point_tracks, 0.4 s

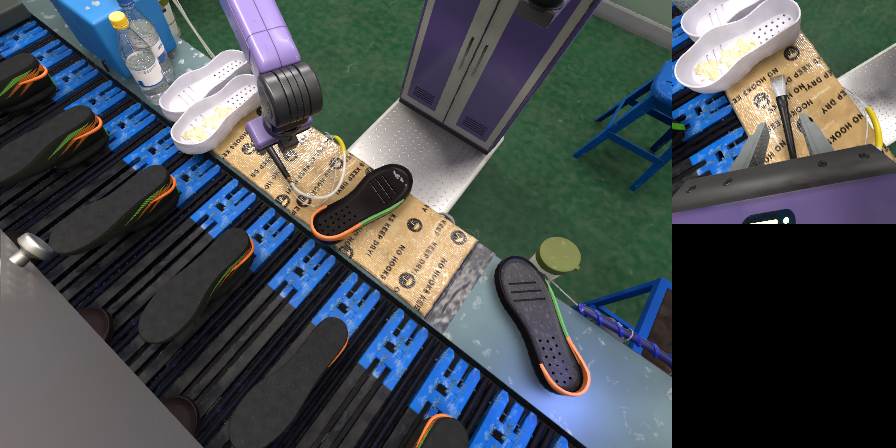R -134 -172 749, -26 4 96, 85 -46 25, 47. Camera 684, 4 -42 -91
0: (278.4, 124.9, 0.634)
1: (258.2, 148.7, 0.741)
2: (286.2, 136.0, 0.758)

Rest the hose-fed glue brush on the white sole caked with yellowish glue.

0: (279.7, 138.2, 0.683)
1: (260.2, 158.1, 0.790)
2: (285.8, 146.1, 0.806)
